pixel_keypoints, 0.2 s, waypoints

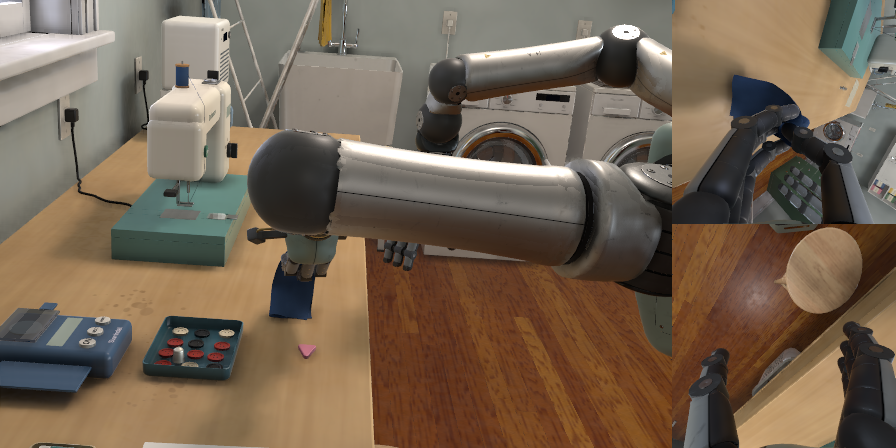R 160 46 1470, -6 95 31, -72 17 -67, 126, tips 0 -75 145, 23 74 147, 0 74 147, -23 74 147. L -56 59 1315, -19 41 89, -8 -91 40, 0, tips 0 6 142, 23 7 143, 0 -11 148, -23 3 144. Camera 556, 7 -95 -30

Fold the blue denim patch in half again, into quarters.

R595440500614525500561549500 L475532502463568502464585501t500492496i500501499m500514495r500501499
